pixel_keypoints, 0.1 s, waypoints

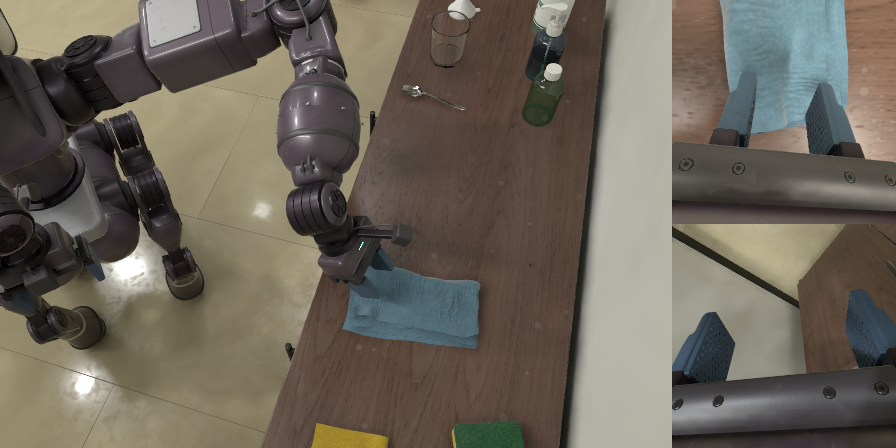R -401 86 832, 5 52 85, 88 -42 20, 94. L 61 86 915, 51 62 59, -43 78 -45, 43. Camera 1691, -5 -52 -85

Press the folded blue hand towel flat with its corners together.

R183526500 L506511515532602518547558515
